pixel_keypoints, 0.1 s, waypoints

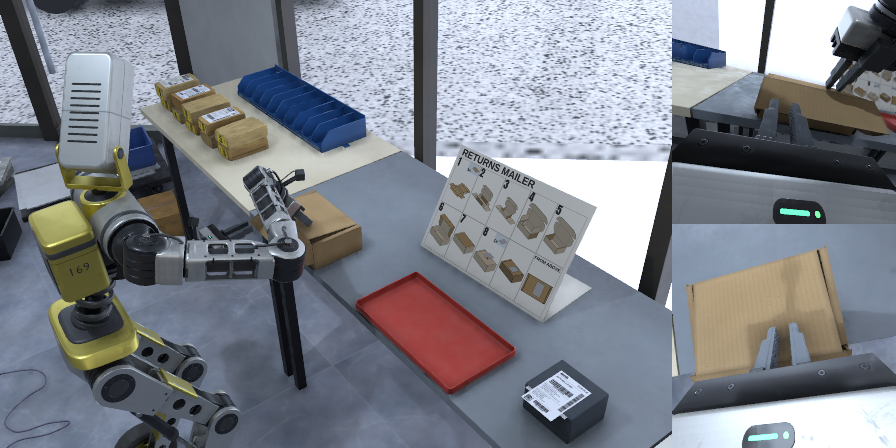R -84 -12 1865, 54 47 70, 54 45 -71, 16. L -251 10 1913, 83 -43 36, 54 44 -71, 16. Base. Camera 1948, -7 -82 -57

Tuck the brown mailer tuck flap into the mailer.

R442463502465491502472500502 L380528501421506502415497502 B500500500
